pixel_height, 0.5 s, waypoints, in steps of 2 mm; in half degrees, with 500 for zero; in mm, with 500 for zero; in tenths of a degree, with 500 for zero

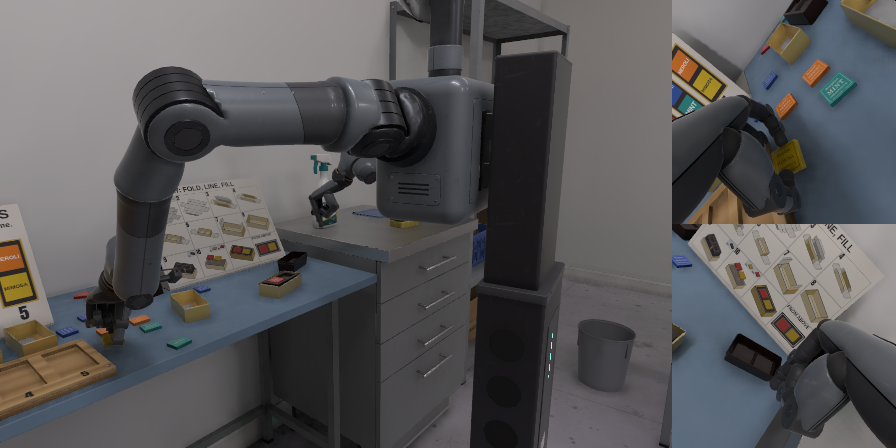R -46 279 1338, 0 100 0, -89 0 45, 0, tips 23 44 80, 23 47 124, 6 44 75, -13 40 67. L -455 404 826, -16 98 -10, 69 4 -72, 15, tips 17 -24 108, 26 -67 109, 6 -44 65, -13 -42 58. Base. Camera 1229, 0 21 98, 100 2 0

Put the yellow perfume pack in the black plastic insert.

R321221475t500500500i500499500m500500500r500500500 L155300437499488501497t501498500i500503500m500500503r500501502 B500500500
